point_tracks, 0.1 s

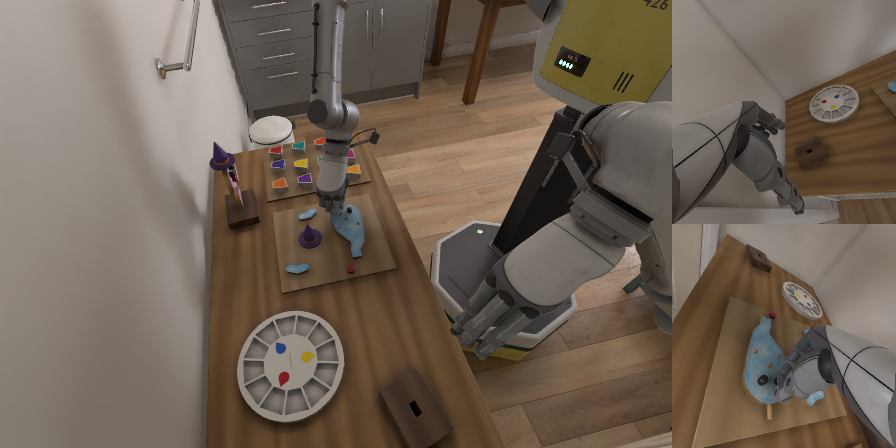R 7 -35 877, 6 63 77, -29 75 -59, 0, tips 19 45 121, 20 58 123, 7 48 70, -11 46 62. L 208 105 430, 7 63 77, 85 -44 29, 104, tips 9 10 133, 25 -112 135, 6 -113 135, -11 -113 131. Camera 689, -7 -63 -77
0: (334.5, 174.9, 0.784)
1: (338.6, 206.5, 0.882)
2: (336.5, 212.1, 0.871)
3: (0.019, 0.045, 0.121)
4: (0.020, 0.058, 0.123)
5: (0.007, 0.048, 0.070)
6: (-0.011, 0.046, 0.062)
10: (535.8, 252.4, 0.337)
11: (532.4, 281.9, 0.448)
12: (462.7, 331.9, 0.412)
13: (0.009, 0.010, 0.133)
14: (0.025, -0.112, 0.135)
15: (0.006, -0.113, 0.135)
16: (-0.011, -0.113, 0.131)

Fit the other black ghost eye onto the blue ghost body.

0: (335.5, 173.0, 0.769)
1: (340.6, 203.4, 0.872)
2: (336.4, 213.1, 0.852)
3: (0.016, 0.028, 0.122)
4: (0.018, 0.073, 0.124)
5: (0.006, 0.047, 0.080)
6: (-0.011, 0.043, 0.070)
10: (535.7, 252.1, 0.337)
11: (532.2, 281.8, 0.448)
12: (462.5, 331.7, 0.412)
